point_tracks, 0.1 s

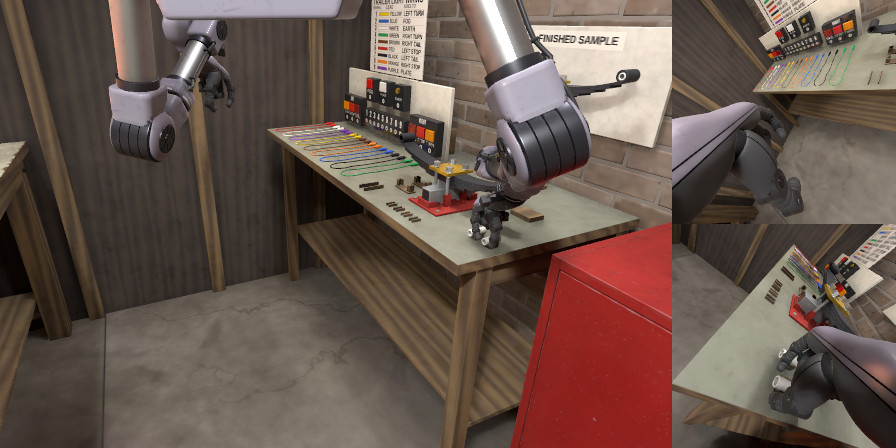R 351 34 1053, 10 89 45, -24 -41 88, 18, tips 15 24 124, 23 70 125, 5 44 75, -11 40 66, -27 38 60. L -301 -302 1173, 1 91 42, -20 41 -89, 38, tips 15 -10 115, 24 -82 117, 5 -43 74, -11 -40 66, -27 -38 59. Base. Camera 1353, -1 -91 -41
0: (487.8, 190.2, 0.999)
1: (489.7, 241.2, 1.036)
2: (481.0, 234.0, 1.070)
3: (0.015, 0.024, 0.124)
4: (0.023, 0.070, 0.125)
5: (0.005, 0.044, 0.075)
6: (-0.011, 0.040, 0.066)
7: (-0.027, 0.038, 0.060)
10: (213.7, 57.9, 1.124)
11: (214.2, 108.9, 1.148)
12: (223.8, 104.9, 1.199)
13: (0.015, -0.010, 0.115)
14: (0.024, -0.082, 0.117)
15: (0.005, -0.043, 0.074)
16: (-0.011, -0.040, 0.066)
17: (-0.027, -0.038, 0.059)
base: (0.000, 0.000, 0.000)

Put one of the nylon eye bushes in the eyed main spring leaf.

0: (487.8, 190.1, 0.999)
1: (489.0, 240.5, 1.039)
2: (481.8, 234.5, 1.067)
3: (0.015, 0.028, 0.124)
4: (0.023, 0.065, 0.125)
5: (0.005, 0.043, 0.075)
7: (-0.027, 0.037, 0.060)
10: (213.7, 57.8, 1.124)
11: (214.2, 108.8, 1.148)
12: (223.7, 104.9, 1.199)
13: (0.016, -0.010, 0.115)
